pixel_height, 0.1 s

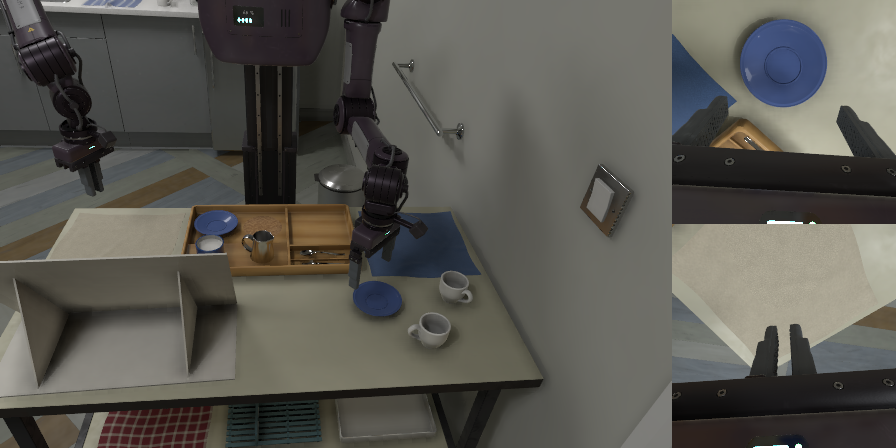R -497 594 915, 0 100 0, -41 0 -91, 11. L 120 668 777, 0 100 0, -62 0 -78, 110. Base. Camera 758, 4 58 81, 100 -7 0

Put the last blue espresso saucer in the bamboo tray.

R093187163 L378278073499500500500 B500500500
